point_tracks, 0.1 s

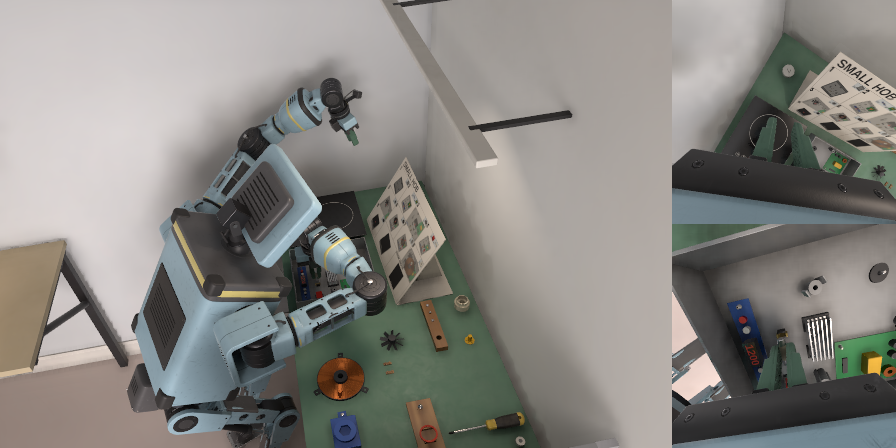R -67 168 1885, 8 73 68, 98 -18 7, 9. L 57 -288 1907, 34 59 73, 47 57 -67, 22. Base. Camera 1454, -8 -72 -68
0: (311.2, 248.2, 1.803)
1: (310.9, 273.8, 1.884)
2: (319.3, 272.2, 1.886)
10: (340.0, 112.5, 1.819)
11: (354.8, 141.3, 1.893)
12: (348.7, 135.6, 1.921)
base: (0.000, 0.000, 0.000)

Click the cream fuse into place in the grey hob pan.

0: (311.5, 250.5, 1.810)
1: (312.5, 275.7, 1.892)
2: (318.3, 274.6, 1.893)
10: (340.0, 112.5, 1.819)
11: (354.8, 141.3, 1.892)
12: (348.7, 135.5, 1.921)
